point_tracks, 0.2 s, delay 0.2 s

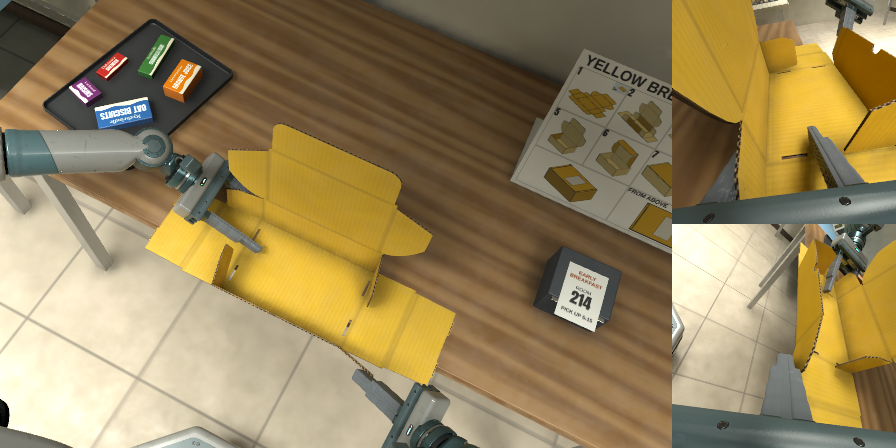R 46 270 1059, -56 -36 75, 43 -90 -11, 0. L -140 13 1170, 75 57 34, -42 80 -42, 65. Base. Camera 1861, 9 -44 -89
0: (405.4, 417.7, 0.970)
1: (358.6, 381.8, 1.060)
2: (363.6, 371.9, 1.058)
10: (212.1, 193.7, 1.130)
11: (252.4, 247.9, 1.152)
12: (273.0, 212.3, 1.188)
base: (0.000, 0.000, 0.000)

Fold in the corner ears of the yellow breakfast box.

0: (419.9, 401.7, 0.976)
1: (369.1, 370.6, 1.064)
2: (373.3, 360.3, 1.062)
10: (212.2, 195.6, 1.133)
11: (252.3, 249.4, 1.158)
12: (272.7, 213.8, 1.193)
